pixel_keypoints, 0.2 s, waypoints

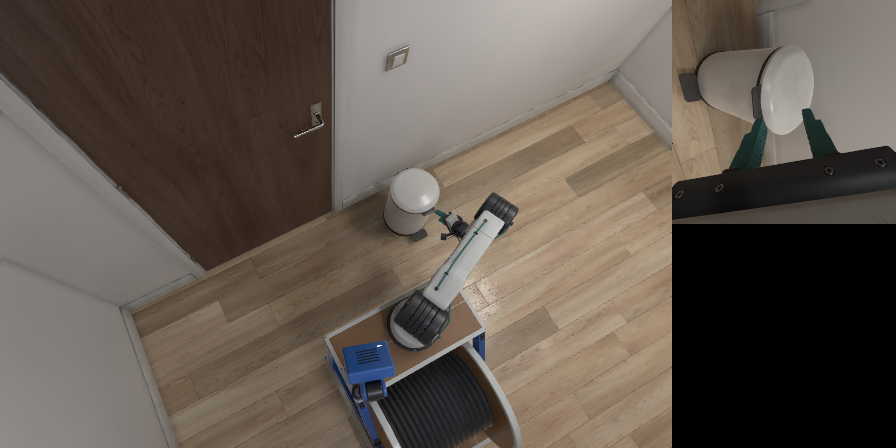R 483 -37 2084, -44 -41 80, -47 -65 -60, 44. Camera 2413, 1 -36 -93

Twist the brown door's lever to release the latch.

R622501472606492474601480473
